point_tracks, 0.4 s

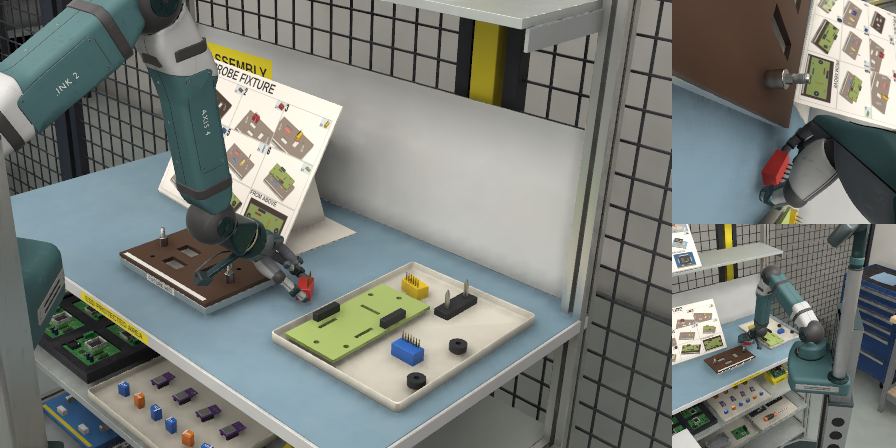R -57 104 1522, 67 69 26, 2 -38 93, 36, tips 15 11 125, 15 82 125, 6 44 74. Base. Camera 1608, 1 -91 -42
0: (251.5, 235.4, 1.490)
1: (300.1, 291.9, 1.496)
2: (302.0, 277.2, 1.548)
3: (0.015, 0.011, 0.125)
4: (0.015, 0.082, 0.125)
5: (0.006, 0.044, 0.074)
base: (0.000, 0.000, 0.000)

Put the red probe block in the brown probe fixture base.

0: (264.1, 222.6, 1.490)
1: (297.0, 289.5, 1.494)
2: (304.1, 274.6, 1.546)
3: (0.015, 0.010, 0.125)
4: (0.015, 0.083, 0.125)
